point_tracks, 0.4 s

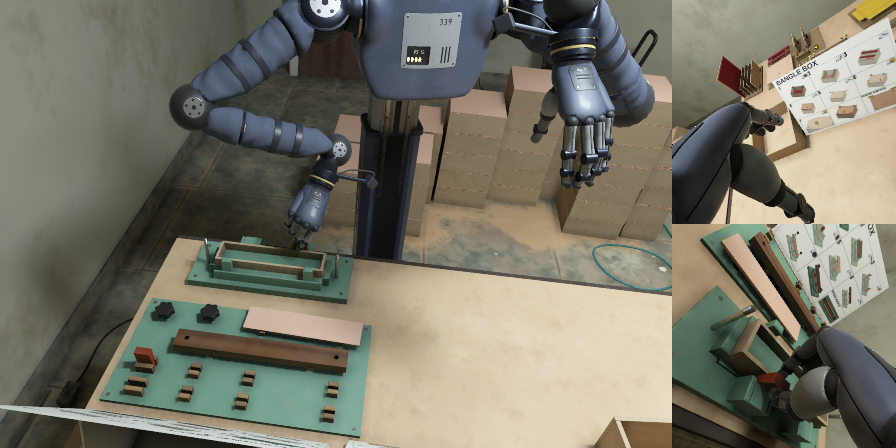R -79 43 1229, -38 71 59, -16 57 -80, 3, tips 15 33 124, 16 57 125, 6 45 63, -10 43 56, -22 42 51. L 323 -100 812, -3 76 65, -14 -65 75, 96, tips 15 12 123, 21 -106 124, 4 -106 125, -13 -107 122, -28 -104 102. Base. Camera 902, 3 -76 -65
0: (319.5, 203.1, 1.159)
1: (301.0, 239.1, 1.239)
2: (298.9, 245.4, 1.220)
3: (0.015, 0.033, 0.124)
4: (0.016, 0.057, 0.125)
5: (0.006, 0.045, 0.063)
6: (-0.010, 0.043, 0.056)
7: (-0.022, 0.042, 0.051)
10: (578.0, 81.2, 0.734)
11: (535.9, 135.6, 0.856)
12: (570.0, 178.9, 0.769)
13: (0.015, 0.012, 0.123)
14: (0.021, -0.106, 0.124)
15: (0.004, -0.106, 0.125)
16: (-0.013, -0.107, 0.122)
17: (-0.028, -0.104, 0.102)
base: (0.000, 0.000, 0.000)

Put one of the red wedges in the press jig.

0: (319.5, 203.0, 1.159)
1: (301.2, 238.8, 1.240)
2: (298.8, 245.7, 1.219)
3: (0.015, 0.030, 0.124)
4: (0.016, 0.059, 0.125)
7: (-0.021, 0.042, 0.050)
10: (578.0, 81.1, 0.734)
11: (535.9, 135.6, 0.856)
12: (570.0, 178.9, 0.769)
